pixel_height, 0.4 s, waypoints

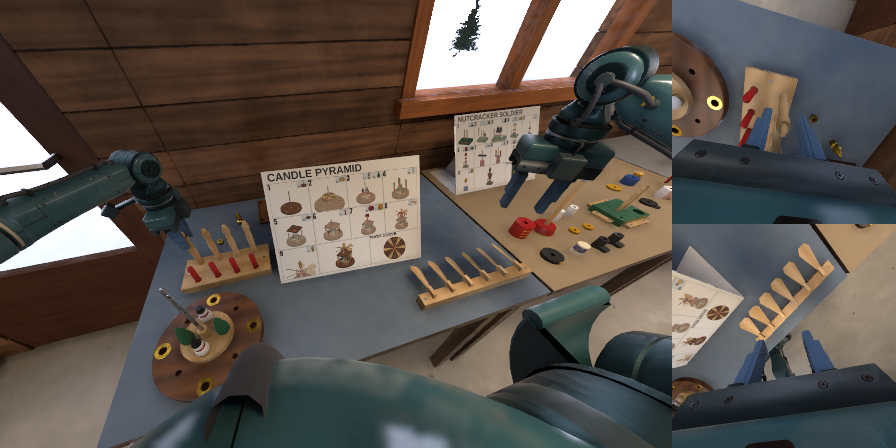R 363 269 342, 0 100 -1, 95 -1 -30, 50. L -390 428 394, 0 100 0, -30 -1 96, 34. Base. Head -17 43. Camera 548, 0 69 73, 100 0 0

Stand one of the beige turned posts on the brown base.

R522202279 L185238121500500500481 B500500500 E499500
